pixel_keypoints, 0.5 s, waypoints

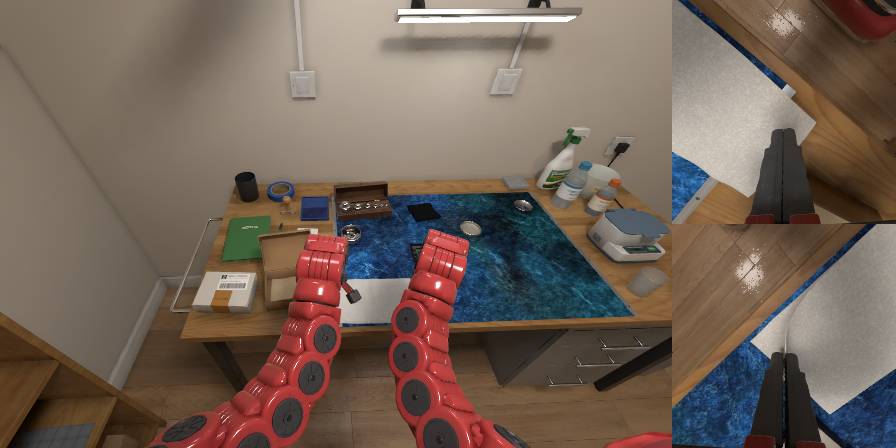R 231 222 809, -1 70 72, -70 -52 50, 2. L -13 228 801, 0 71 71, -68 52 -52, 0. Camera 1506, 0 -73 -69

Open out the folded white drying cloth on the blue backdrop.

R592580495584618499580613494 L493583497490625495497615500
